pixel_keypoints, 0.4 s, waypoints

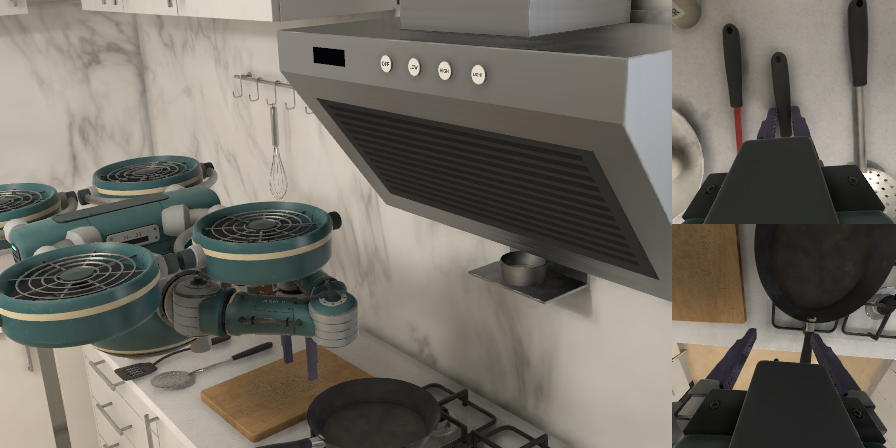R -72 286 1580, 5 95 32, 58 23 -78, 80. L -370 326 2140, 37 78 51, 59 23 -77, 21. Camera 1000, -5 -94 -32

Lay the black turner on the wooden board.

R459629500 L351600487373651491370647484
